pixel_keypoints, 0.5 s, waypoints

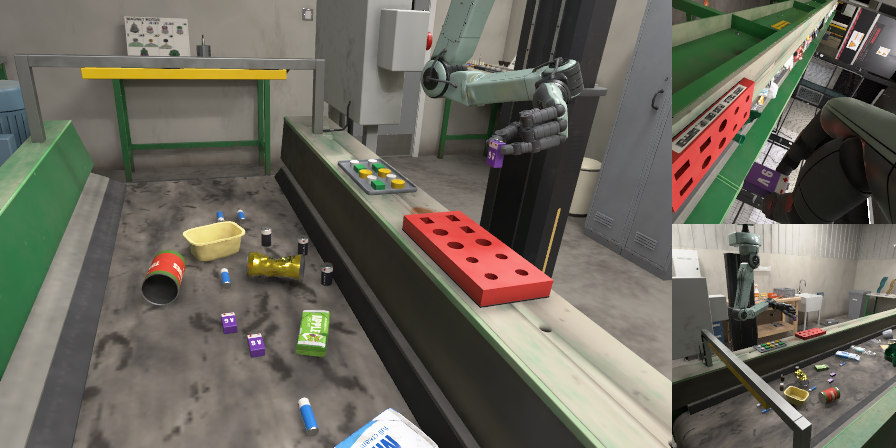R 305 -144 889, -91 38 -14, 30 41 -86, 12, tips 21 33 149, 21 74 150, 8 54 76, -13 52 67. Base. Camera 590, 5 -91 -41

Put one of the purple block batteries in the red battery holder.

R720346499660379494667383505t500510498i501490497m500500500r500500500 B590500502
